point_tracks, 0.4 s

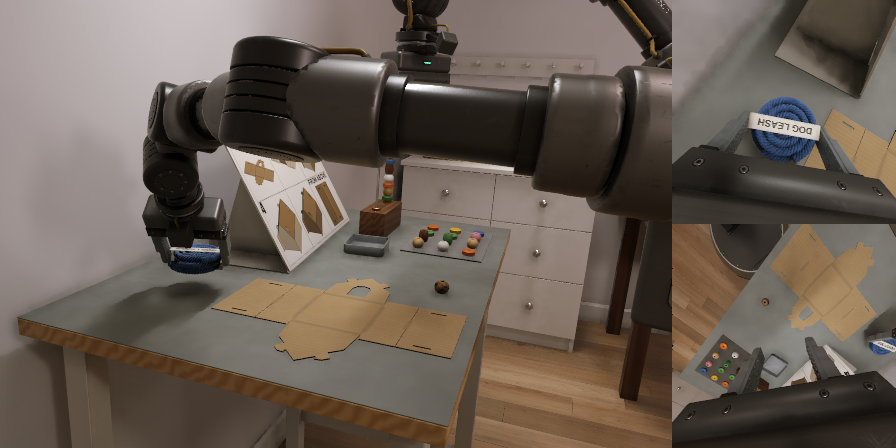R 121 -149 889, -4 97 25, -82 11 -56, 58. L -229 52 900, -3 65 76, 100 5 -1, 87. Camera 346, 4 -97 -25
0: (415.6, 53.0, 0.859)
1: (427.5, 130.2, 0.911)
2: (391.9, 131.2, 0.867)
10: (181.6, 205.4, 0.809)
11: (227.7, 256.4, 0.900)
12: (162.3, 253.0, 0.901)

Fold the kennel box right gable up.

0: (405.8, 80.2, 0.891)
1: (415.6, 154.1, 0.931)
2: (385.4, 154.5, 0.911)
10: (209.8, 207.6, 0.794)
11: (256.1, 260.3, 0.880)
12: (194.5, 255.4, 0.890)
